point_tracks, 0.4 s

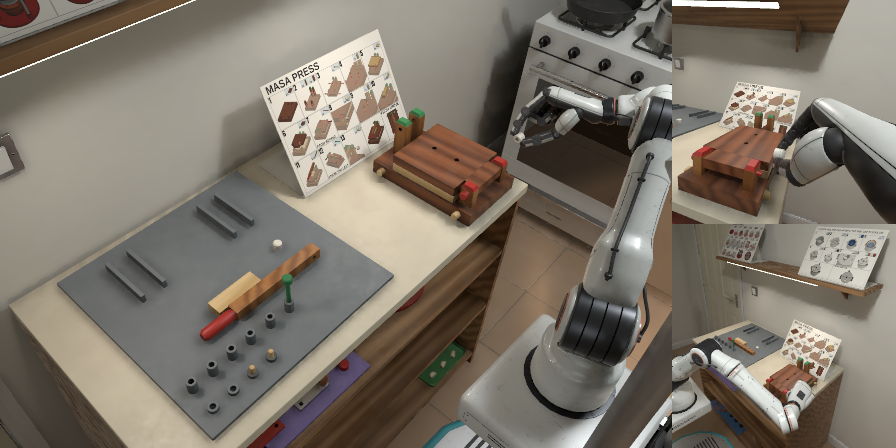R 466 -223 1536, -69 57 45, -60 -80 9, 5, tips 21 47 176, 22 83 178, 10 64 89, -15 61 80, -31 59 73. Base. Camera 1070, 1 -71 -71
0: (561.8, 102.5, 1.482)
1: (523.9, 137.8, 1.535)
2: (517.8, 130.1, 1.537)
3: (0.021, 0.047, 0.176)
4: (0.022, 0.083, 0.178)
5: (0.010, 0.064, 0.089)
6: (-0.015, 0.061, 0.080)
7: (-0.031, 0.059, 0.073)
base: (0.000, 0.000, 0.000)

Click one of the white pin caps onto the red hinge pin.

0: (566.3, 120.1, 1.521)
1: (523.2, 147.2, 1.564)
2: (519.5, 140.5, 1.561)
3: (0.023, 0.067, 0.169)
4: (0.025, 0.064, 0.171)
5: (0.009, 0.064, 0.089)
6: (-0.015, 0.061, 0.079)
7: (-0.030, 0.059, 0.073)
